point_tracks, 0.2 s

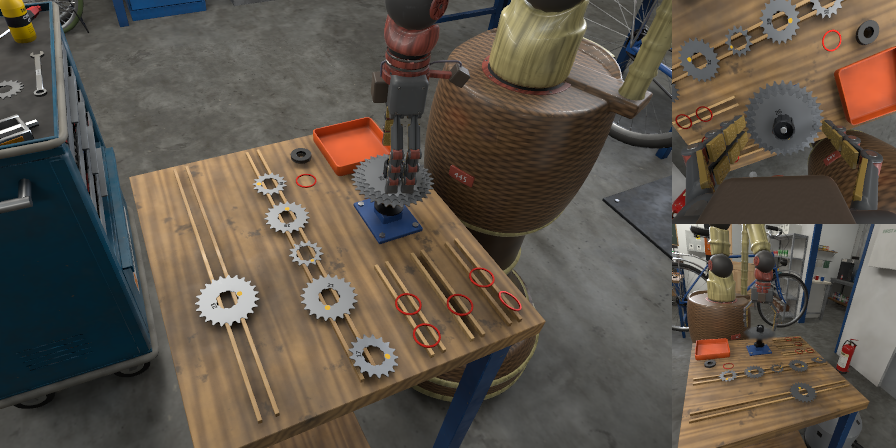R 97 -102 862, -3 70 71, -7 -71 70, 117. Base. Camera 668, 3 -70 -71
0: (400.8, 100.7, 0.776)
1: (398.6, 189.4, 0.814)
2: (386.8, 138.7, 0.909)
base: (0.000, 0.000, 0.000)

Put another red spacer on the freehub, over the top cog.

0: (389.8, 73.2, 0.759)
1: (386.4, 157.1, 0.810)
2: (378.7, 122.4, 0.878)
